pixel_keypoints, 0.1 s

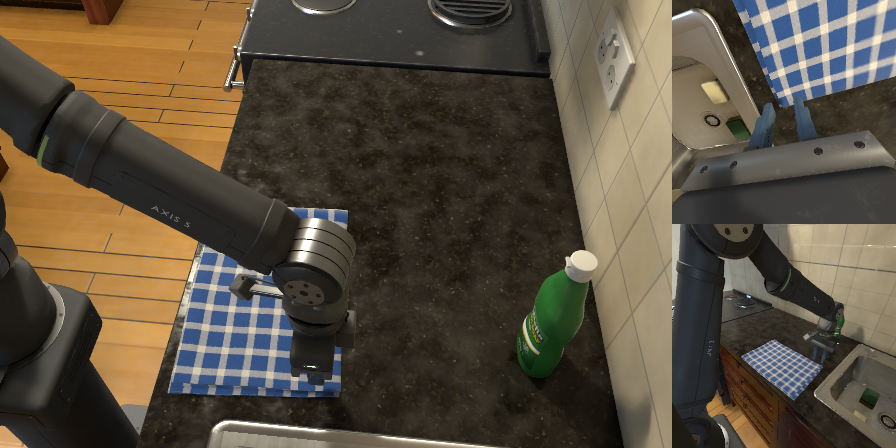R -23 179 793, -1 63 78, 9 -77 63, 28. Camera 790, 1 -63 -77

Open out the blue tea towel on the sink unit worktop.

R485650494484747494487696495
